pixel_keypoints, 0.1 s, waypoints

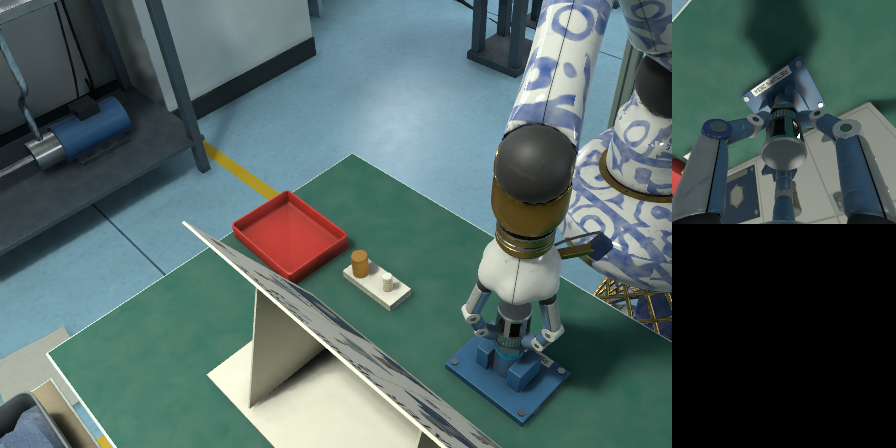R 213 123 806, 10 72 69, -35 68 -65, 32, tips 0 -24 146, 21 12 146, -21 12 146. Camera 1616, -10 -72 -69

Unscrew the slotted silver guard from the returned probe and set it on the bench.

R683550500666634495683667505t500519491i477484486m525490486
